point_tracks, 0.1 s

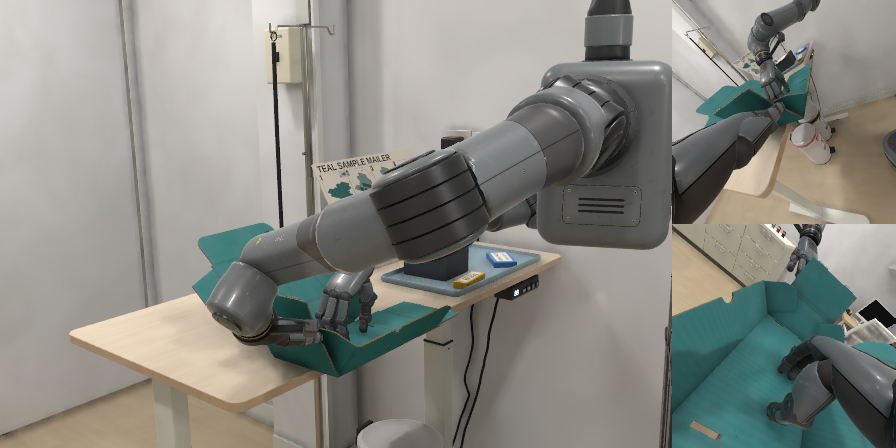R 31 200 1401, 4 98 21, -67 18 -72, 44, tips 17 16 123, 26 77 125, 6 77 125, -15 78 121. L -77 237 1118, 6 92 38, -16 38 -91, 26, tips 57 -103 74, 33 -140 100, 6 -152 101, -22 -144 97. Base. Camera 1392, -3 -98 -21
0: (349.2, 267.9, 1.375)
1: (362.5, 324.2, 1.424)
2: (340.1, 334.0, 1.378)
3: (0.017, 0.016, 0.123)
4: (0.026, 0.077, 0.125)
5: (0.006, 0.077, 0.125)
6: (-0.015, 0.078, 0.121)
10: (276.7, 309.9, 1.073)
11: (280.6, 389.0, 1.097)
12: (287.4, 371.3, 1.139)
13: (0.057, -0.103, 0.074)
14: (0.033, -0.140, 0.100)
15: (0.006, -0.152, 0.101)
16: (-0.022, -0.144, 0.097)
base: (0.000, 0.000, 0.000)

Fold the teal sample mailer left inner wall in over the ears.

0: (348.4, 275.1, 1.379)
1: (364.3, 329.6, 1.431)
2: (340.3, 341.5, 1.382)
4: (0.027, 0.084, 0.125)
5: (0.006, 0.078, 0.126)
6: (-0.016, 0.078, 0.121)
10: (287.5, 301.1, 1.121)
11: (288.9, 379.4, 1.136)
12: (299.8, 364.8, 1.178)
14: (0.034, -0.144, 0.093)
15: (0.006, -0.153, 0.100)
16: (-0.022, -0.145, 0.096)
